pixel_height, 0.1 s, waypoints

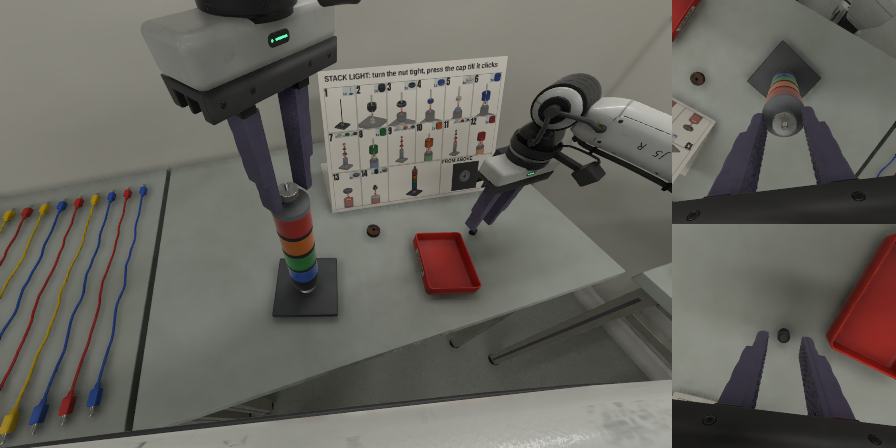R 314 435 349, 0 100 0, -94 -1 -34, 34. L -57 210 216, 0 100 0, -61 0 -79, 39. Base. Head -5 52. Camera 481, 0 79 61, 100 0 0

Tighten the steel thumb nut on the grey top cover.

R480219047500500500500 L286187273500457500500 B500500500 E505501
